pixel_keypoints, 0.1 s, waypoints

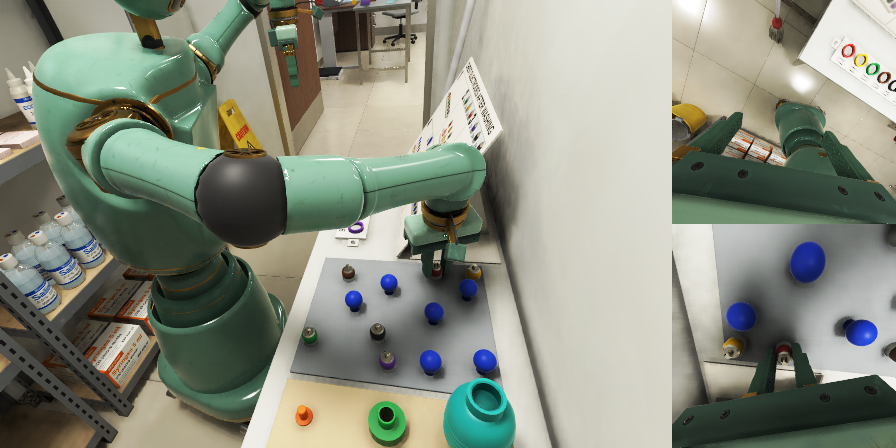R 180 78 628, 10 73 68, -98 20 -7, 23. L -110 -392 924, 11 79 61, 10 60 -79, 110. Camera 489, -11 -79 -61

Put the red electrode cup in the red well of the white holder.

R600459456604536461585543462 L449201500
